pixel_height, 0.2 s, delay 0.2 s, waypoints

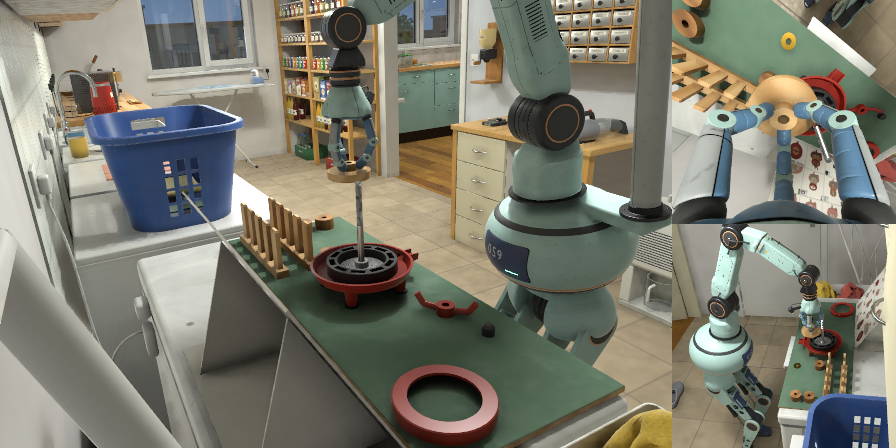R 12 241 1013, -1 100 1, 46 1 -89, 25, tips 0 -21 146, 18 10 146, -18 10 146. Base. Camera 473, -2 34 94, 100 6 0

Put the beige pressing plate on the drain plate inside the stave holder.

R351152263500503500485t500508497i490493495m511494495 B499499500
